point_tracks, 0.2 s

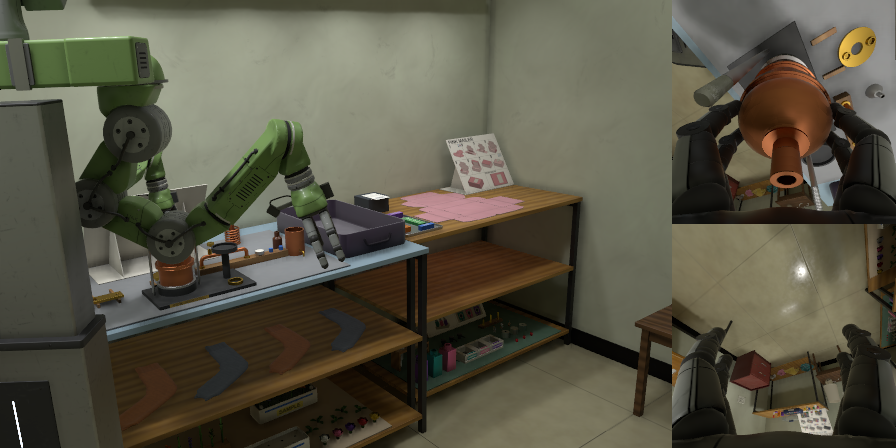R -14 52 1281, 37 89 27, -9 -26 96, 126, tips 18 -74 147, 18 74 147, -18 74 147, -18 -74 147. L -493 41 1781, 17 95 28, -8 -27 96, 95, tips 18 57 148, 18 -53 147, -18 -54 148, -18 56 147. Base. Camera 1454, -4 -96 -26
0: (306.9, 196.9, 1.248)
1: (331.1, 257.8, 1.211)
2: (326.0, 237.4, 1.352)
3: (0.018, -0.074, 0.147)
4: (0.018, 0.074, 0.147)
5: (-0.018, 0.074, 0.147)
6: (-0.018, -0.074, 0.147)
10: (160.0, 198.2, 1.748)
11: (173.6, 231.3, 1.836)
12: (166.4, 242.4, 1.726)
13: (0.018, 0.057, 0.148)
14: (0.018, -0.053, 0.147)
15: (-0.018, -0.054, 0.148)
16: (-0.018, 0.056, 0.147)
base: (0.000, 0.000, 0.000)

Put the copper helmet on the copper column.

0: (306.8, 196.9, 1.248)
1: (331.1, 257.8, 1.211)
2: (326.0, 237.4, 1.351)
10: (159.8, 198.4, 1.747)
11: (173.5, 231.4, 1.836)
12: (166.2, 242.7, 1.724)
13: (0.018, 0.059, 0.148)
14: (0.018, -0.055, 0.148)
15: (-0.018, -0.055, 0.148)
16: (-0.018, 0.058, 0.147)
